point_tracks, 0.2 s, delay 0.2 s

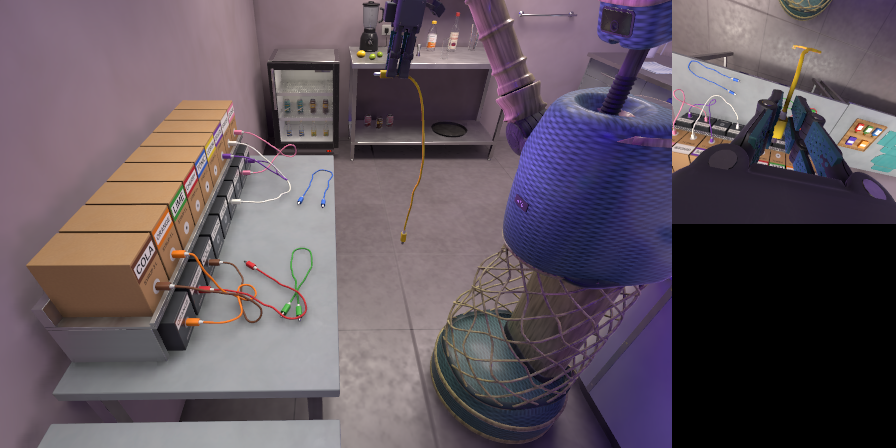R 144 -365 841, -9 79 61, 1 61 -79, 15. Base. Camera 1637, 1 -79 -61
0: (407.2, 8.2, 0.768)
1: (395.2, 65.3, 0.855)
2: (397.4, 69.2, 0.827)
base: (0.000, 0.000, 0.000)

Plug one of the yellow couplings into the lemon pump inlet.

0: (407.4, 7.8, 0.768)
1: (395.8, 65.9, 0.849)
2: (397.1, 68.1, 0.833)
base: (0.020, 0.000, 0.001)
